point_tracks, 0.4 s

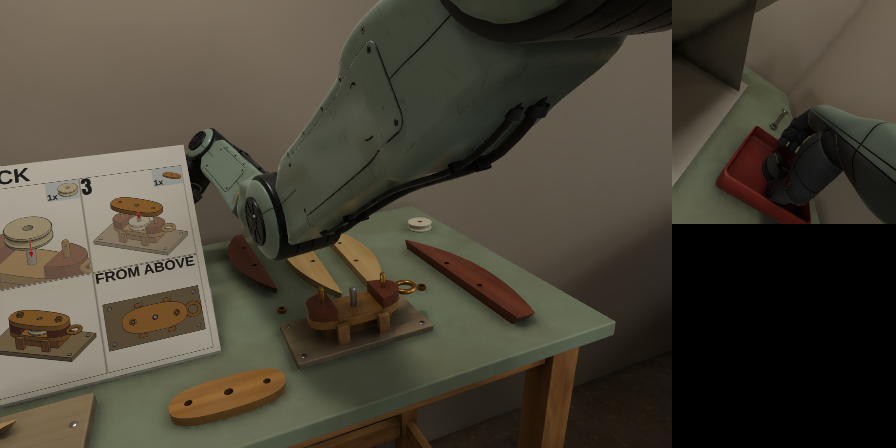R -387 71 841, -21 92 33, -97 -16 -16, 58, tips 19 16 149, 31 93 150, 8 94 150, -13 48 80. Base. Camera 378, -6 -93 -36
0: (133.4, 201.0, 0.801)
1: (151.0, 263.6, 0.847)
2: (107.6, 257.4, 0.834)
3: (0.019, 0.016, 0.149)
4: (0.031, 0.093, 0.150)
5: (0.008, 0.094, 0.150)
6: (-0.013, 0.048, 0.080)
base: (0.000, 0.000, 0.000)

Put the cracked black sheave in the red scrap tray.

0: (130.3, 187.7, 0.792)
1: (149.6, 252.0, 0.839)
2: (102.8, 245.0, 0.825)
3: (0.020, 0.014, 0.149)
4: (0.031, 0.095, 0.149)
5: (0.009, 0.095, 0.149)
6: (-0.013, 0.048, 0.079)
